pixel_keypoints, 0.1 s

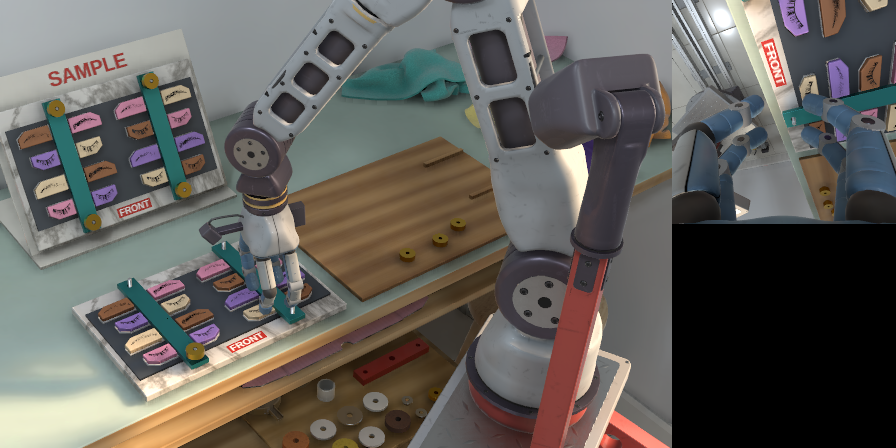R -90 92 1500, 1 80 60, -38 -55 74, 36, tips 19 -26 146, 18 26 147, -18 26 146, -18 -26 147. Base. Camera 1051, 5 -81 -59

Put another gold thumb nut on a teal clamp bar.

R466469527481578533455554523t500500500i500501500m500499500r500501500 B500500500
